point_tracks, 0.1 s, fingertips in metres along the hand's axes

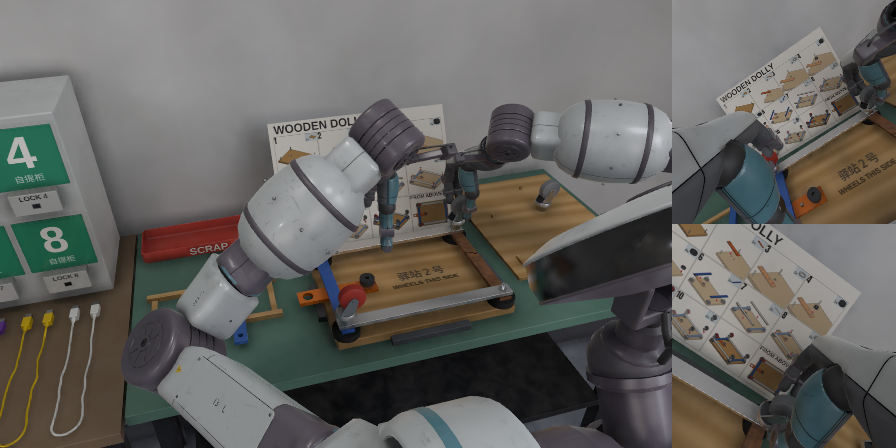R 277 -45 1209, 3 82 57, -25 -55 80, 47, tips 21 24 153, 30 92 154, 6 92 154. L 69 -7 989, 3 82 57, 25 55 -80, 119, tips 21 14 152, 30 -130 154, 6 -130 154. Base. Camera 771, -3 -82 -57
0: (464.9, 155.1, 1.140)
1: (465.6, 211.0, 1.182)
2: (452.6, 195.3, 1.236)
3 thumb: (0.021, 0.024, 0.153)
4 index: (0.030, 0.092, 0.154)
5 middle: (0.006, 0.092, 0.154)
10: (373.9, 160.8, 0.920)
11: (385.2, 240.8, 0.933)
12: (362.0, 199.5, 1.044)
13 thumb: (0.021, 0.014, 0.152)
14 index: (0.030, -0.130, 0.154)
15 middle: (0.006, -0.130, 0.154)
base: (0.000, 0.000, 0.000)

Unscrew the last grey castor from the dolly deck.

0: (465.0, 156.5, 1.141)
1: (465.8, 212.4, 1.183)
2: (452.6, 196.6, 1.237)
3 thumb: (0.022, 0.024, 0.153)
5 middle: (0.006, 0.093, 0.154)
10: (374.1, 161.1, 0.920)
11: (385.3, 241.1, 0.933)
12: (362.1, 199.8, 1.044)
